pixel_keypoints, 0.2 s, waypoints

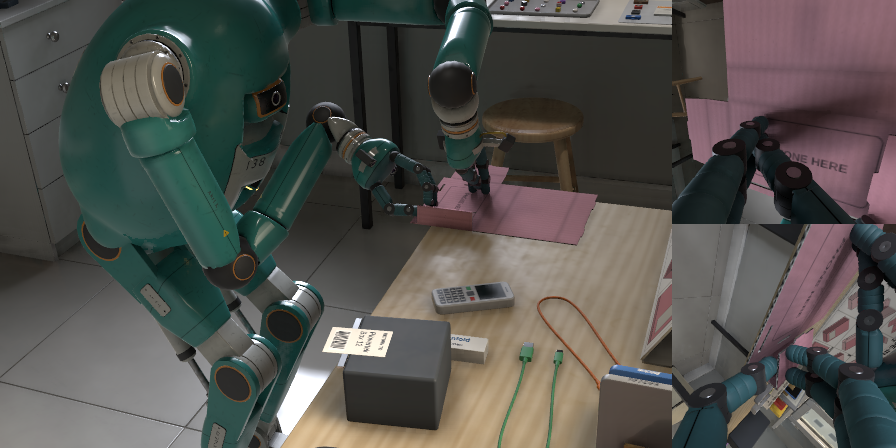R 146 -34 1527, 69 61 -38, 60 -78 -16, 6, tips 0 -14 146, 12 10 146, -12 8 146. L 235 -55 1573, 25 67 70, -35 73 -58, 0, tips 0 -22 143, 12 -23 157, -12 -24 157. Base. Camera 725, -8 -88 -47

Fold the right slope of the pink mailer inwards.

R532404501580474501587460502t500500500i500500500m500500500 L625376502634460502638447502t500485490i500513498m500509499 B500500500
